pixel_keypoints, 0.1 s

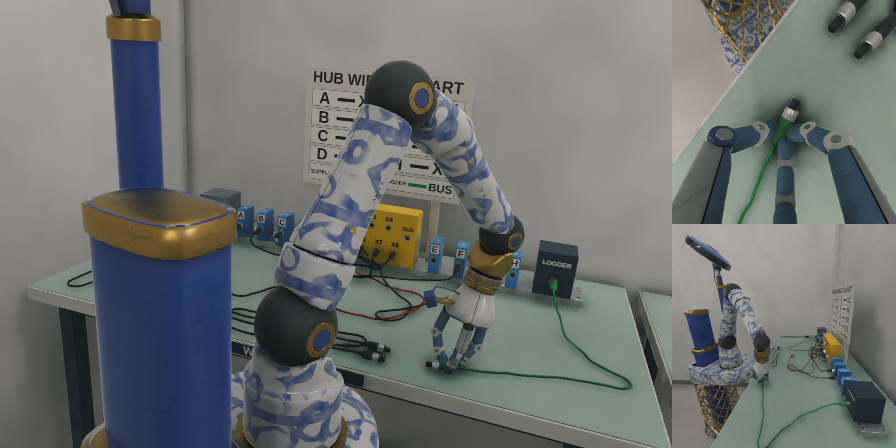R 202 248 1004, -31 92 23, 15 -19 97, 8, tips 0 -16 146, 7 8 144, -6 6 143. Base. Camera 545, 6 -95 -31

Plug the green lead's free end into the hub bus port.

R634617501610710505610702497t500517492i485487489m513490491 B500500500
